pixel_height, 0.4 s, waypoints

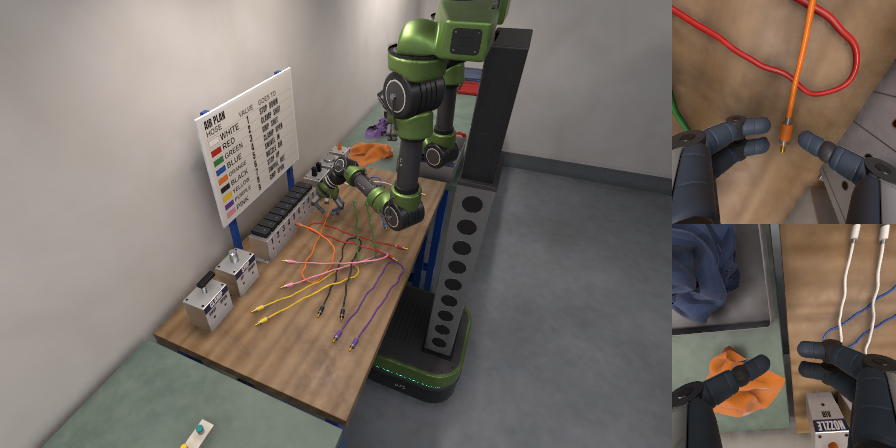R 256 796 1643, 9 99 -5, -41 0 -91, 26, tips 0 -22 130, 12 21 131, -12 21 131. L -58 944 1266, -3 100 0, -99 -3 13, 26, tips 0 22 130, 12 -21 131, -12 -21 131. Base. Camera 969, -2 62 78, 100 3 0

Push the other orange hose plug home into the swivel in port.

R394138173500500500501t500500500i500501500m500501500 L327216000500499500501t500500500i500500500m500500500 B500500500
